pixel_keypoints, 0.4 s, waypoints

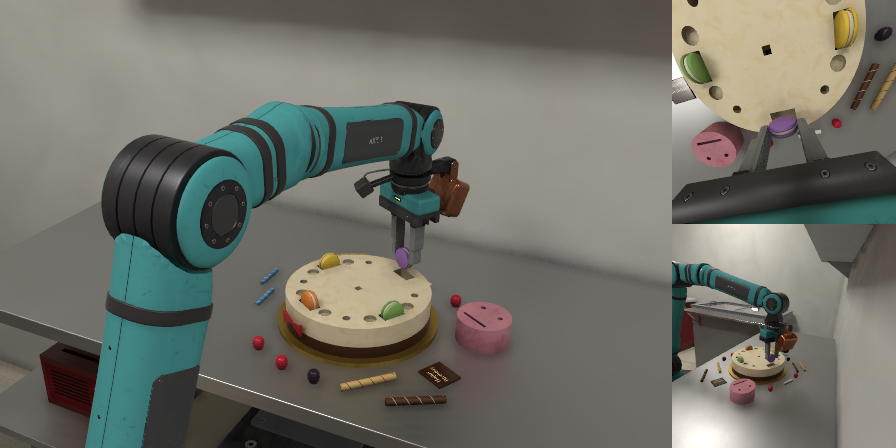R 124 49 1268, 0 91 42, -53 -36 77, 37. Camera 1489, 1 -91 -43

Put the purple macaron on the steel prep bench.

R551434574579512590562497583
